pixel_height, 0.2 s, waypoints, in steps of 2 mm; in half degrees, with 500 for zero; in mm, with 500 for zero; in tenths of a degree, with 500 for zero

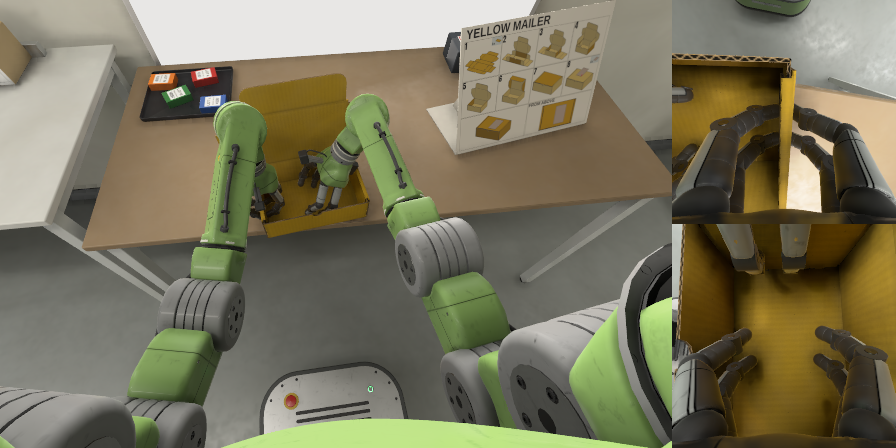R -59 658 457, -48 87 -12, -24 0 97, 70, tips 18 -43 146, 18 43 146, -18 44 147, -18 -42 147. L -173 651 419, -4 100 -1, -97 -4 -25, 2, tips 19 9 143, 18 -10 142, -18 -10 142, -18 9 143. Base. Camera 1425, 0 87 50, 100 0 0

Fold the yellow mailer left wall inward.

R311200376499500501501t500500500i500500500m500506500r500503501 L263207387501500494498t499480489i500526485m500524487r500471482 B500500500
